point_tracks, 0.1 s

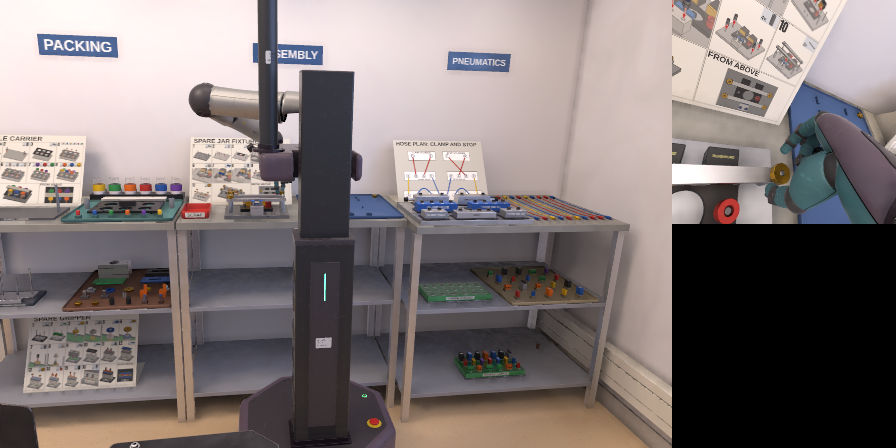R -221 -137 2012, -3 96 26, 28 -24 93, 25, tips 15 18 125, 15 74 126, 7 43 74, -10 41 66, -22 39 60. Base. Camera 472, 3 -97 -25
0: (279.4, 158.4, 1.981)
1: (277.1, 189.6, 1.991)
2: (281.4, 187.5, 2.033)
3: (0.015, 0.018, 0.125)
4: (0.015, 0.074, 0.126)
5: (0.007, 0.043, 0.074)
6: (-0.010, 0.041, 0.066)
7: (-0.022, 0.039, 0.060)
base: (0.000, 0.000, 0.000)

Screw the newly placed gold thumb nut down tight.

0: (280.0, 159.2, 1.977)
1: (278.9, 190.4, 1.990)
2: (280.9, 188.7, 2.025)
3: (0.016, 0.026, 0.124)
4: (0.016, 0.064, 0.124)
6: (-0.010, 0.041, 0.064)
7: (-0.021, 0.039, 0.059)
